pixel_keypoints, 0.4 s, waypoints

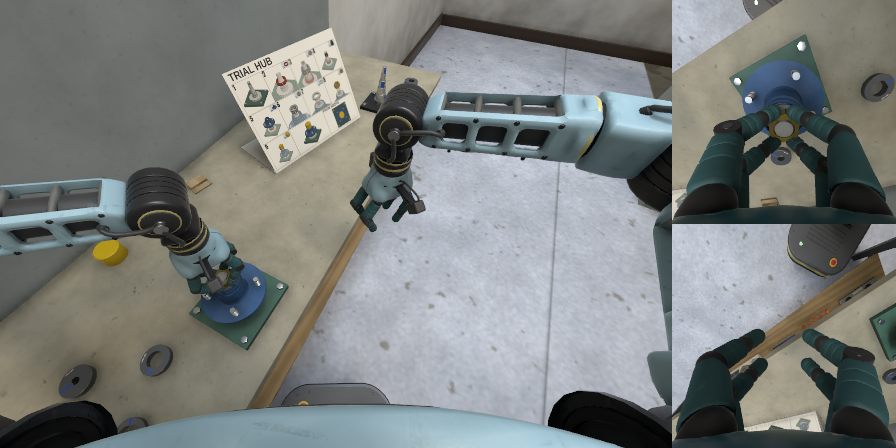R 90 -19 549, 0 58 82, -90 36 -25, 38, tips 19 -27 131, 19 27 131, -19 28 131, -19 -27 132. L -221 101 516, 0 57 82, -81 48 -34, 5, tips 19 10 130, 19 -11 132, -19 -10 130, -19 10 132. Base. Camera 620, 0 -57 -82

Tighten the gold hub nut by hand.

R552420501556477502529493500t500500500i500501500m500501500r500500500 L358529499378585495392568503t500503500i500496500m500496500r500503500 B500500500
